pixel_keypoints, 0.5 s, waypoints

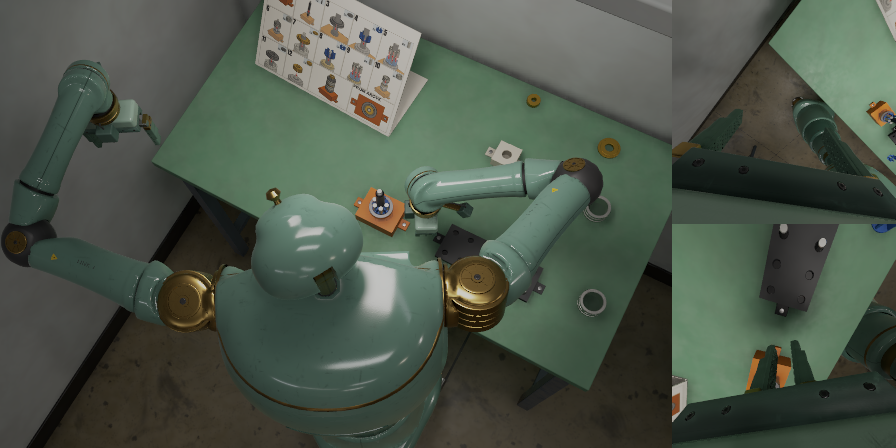R 201 -1 1684, 9 33 94, 0 94 -33, 20. L -420 -170 1484, 9 33 94, 100 -4 -9, 110. Base. Camera 2548, -9 -33 -94

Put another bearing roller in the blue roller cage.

R644526498635539498642562498 L269330500323371500261375500 B500500500
